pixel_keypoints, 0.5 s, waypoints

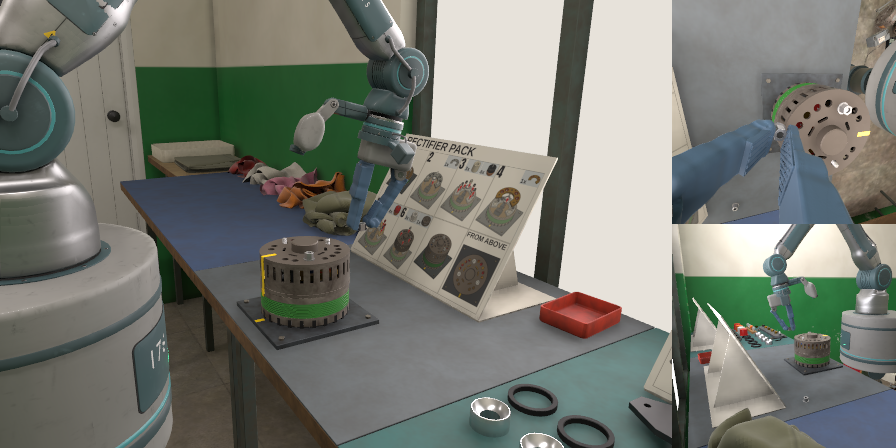R 36 -4 886, -24 95 20, -94 -19 -27, 12. Camera 399, 0 -96 -27

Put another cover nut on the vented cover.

R509394526498498522484494519
